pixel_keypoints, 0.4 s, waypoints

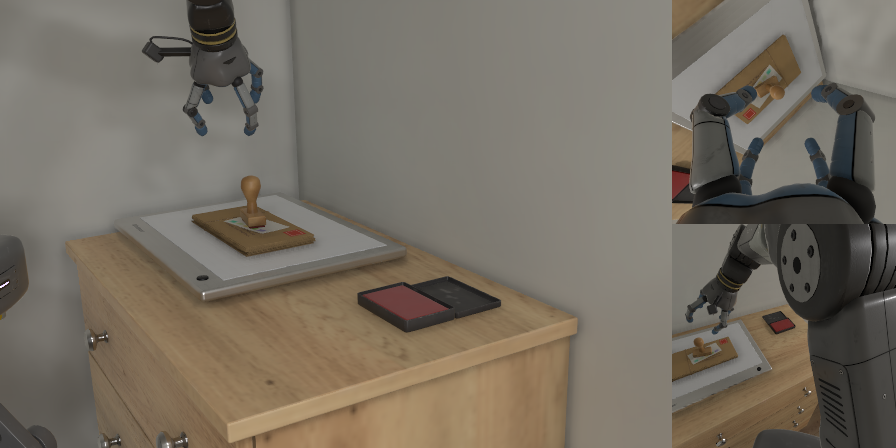R -154 -160 1157, 3 65 76, 72 -54 43, 79, tips 0 -46 124, 46 0 123, 0 47 123, -46 0 123. Camera 385, -3 -96 -28

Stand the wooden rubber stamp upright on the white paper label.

done
